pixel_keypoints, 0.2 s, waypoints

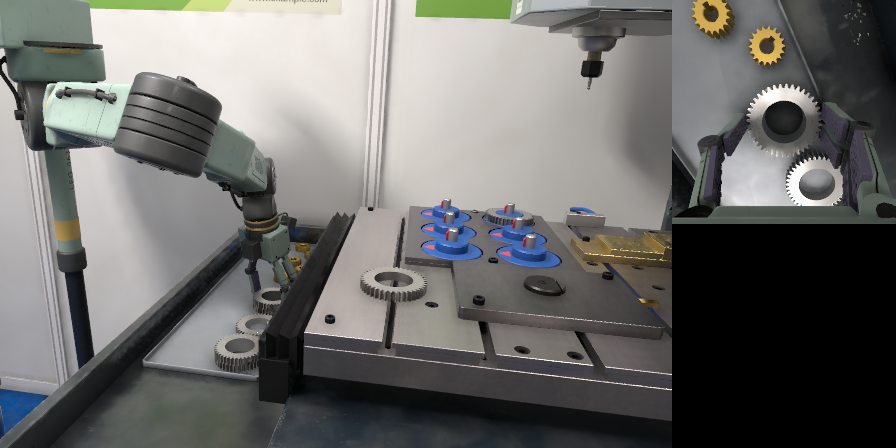R -126 137 1021, 8 90 44, 81 20 -55, 81. Base. Camera 1111, 4 -95 -29

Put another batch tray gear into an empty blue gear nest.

R428518498420588495454607502
